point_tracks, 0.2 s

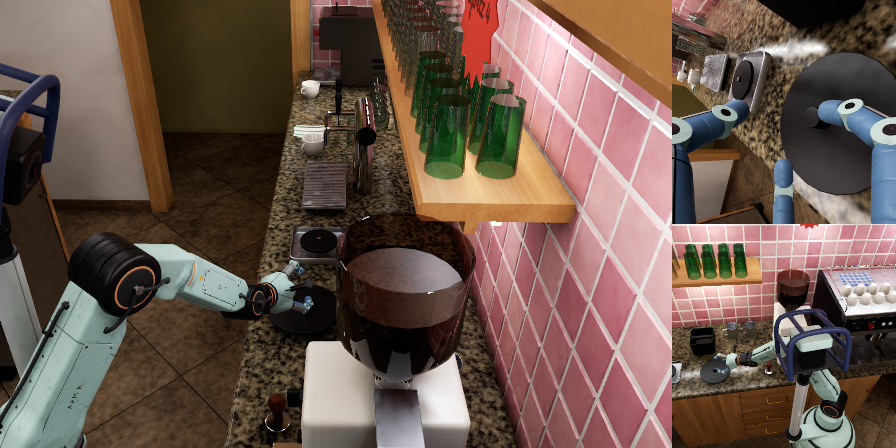R -98 157 1370, 37 -1 93, -23 97 10, 64, tips 0 -40 147, 34 20 147, -35 20 146. Camera 1011, 1 -84 -55
0: (272.3, 292.8, 1.258)
1: (299.1, 270.2, 1.365)
2: (291.6, 302.9, 1.374)
3: (0.000, -0.040, 0.147)
4: (0.034, 0.020, 0.147)
5: (-0.035, 0.020, 0.146)

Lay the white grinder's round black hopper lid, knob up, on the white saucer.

0: (266.9, 288.9, 1.228)
1: (295.2, 266.3, 1.335)
2: (287.4, 299.6, 1.343)
